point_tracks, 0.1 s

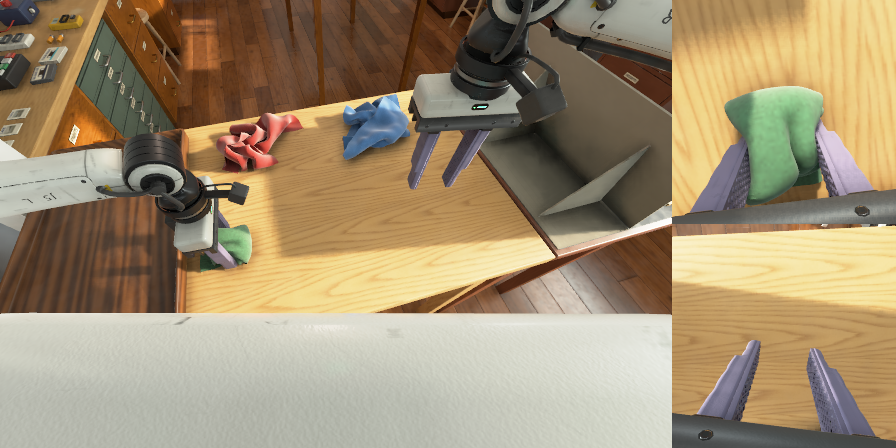R 161 -77 432, 0 50 86, -100 7 -4, 49. L -228 56 547, 0 50 86, 21 85 -49, 52. Base. Head 0 60. Camera 513, 0 -50 -87
0: (460.3, 116.0, 0.328)
1: (450.3, 176.2, 0.433)
2: (410.0, 178.7, 0.431)
10: (203.5, 220.7, 0.443)
11: (228.6, 264.8, 0.529)
12: (228.4, 234.7, 0.565)
base: (0.000, 0.000, 0.000)
head: (0.001, 1.046)

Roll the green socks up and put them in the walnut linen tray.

0: (459.8, 115.7, 0.329)
1: (450.0, 176.0, 0.434)
2: (409.7, 178.5, 0.431)
10: (200.3, 218.3, 0.435)
11: (226.3, 263.5, 0.521)
12: (226.2, 233.1, 0.556)
